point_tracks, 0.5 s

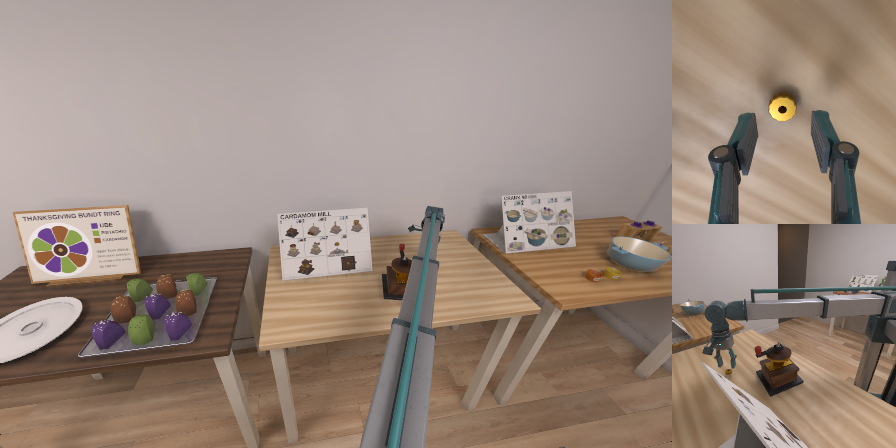R 431 156 1250, 0 87 49, 66 -37 65, 46. Base. Camera 1651, 0 -87 -49
0: (428.4, 234.3, 1.190)
1: (421.0, 258.4, 1.228)
2: (426.9, 252.3, 1.271)
base: (0.000, 0.000, 0.000)

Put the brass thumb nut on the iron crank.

0: (427.1, 238.8, 1.201)
1: (419.9, 262.4, 1.240)
2: (425.6, 256.5, 1.281)
